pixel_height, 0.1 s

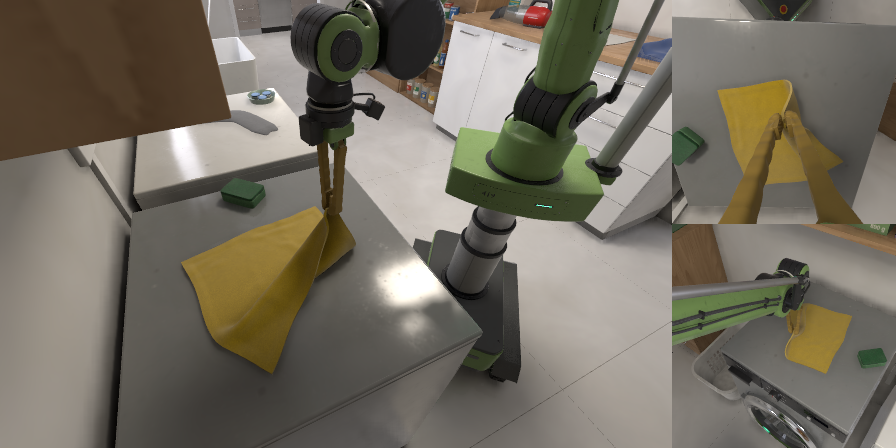R -12 354 425, -1 100 -1, 61 -1 -79, 3. Camera 496, -1 69 72, 100 1 0

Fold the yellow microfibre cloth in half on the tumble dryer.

R331202142500500500497
